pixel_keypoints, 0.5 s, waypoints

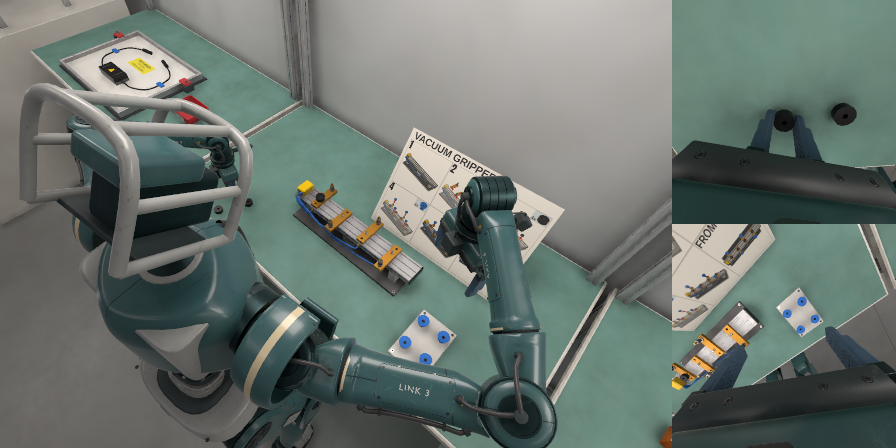R 238 82 750, 0 60 80, 33 75 -57, 110. L -335 -112 1222, 0 61 79, 47 70 -54, 27. Base. Camera 923, 0 -60 -80

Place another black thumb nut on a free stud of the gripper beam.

R635507500 L404390429414437441410432429 B500500500
